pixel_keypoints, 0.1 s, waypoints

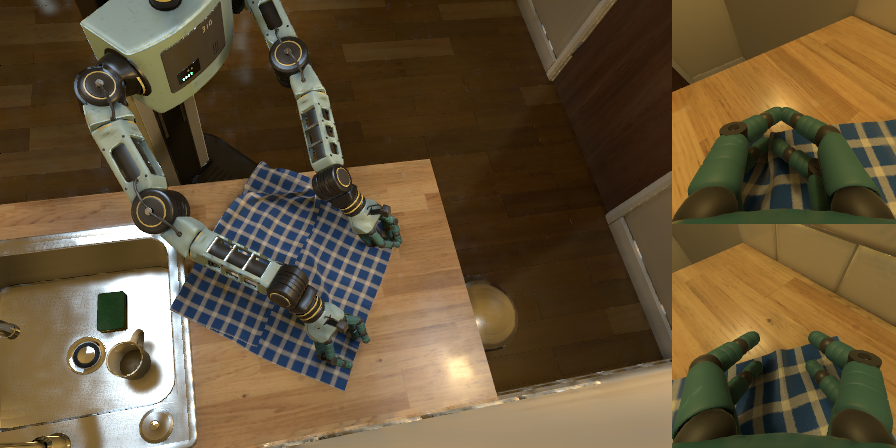R 33 274 1099, 58 68 45, -56 74 -37, 50, tips 19 -33 131, 19 33 131, -19 33 131, -19 -33 131. L 130 44 1205, 63 61 47, -46 79 -41, 0, tips 19 2 131, 19 -7 132, -19 -22 129, -19 -7 126. Camera 2048, 11 -39 -92

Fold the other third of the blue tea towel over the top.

R481637501522666502505705502t500500500i500500500m500499500r500500500 L523479499551531500554521500t500470477i500544462m500536480r500472473
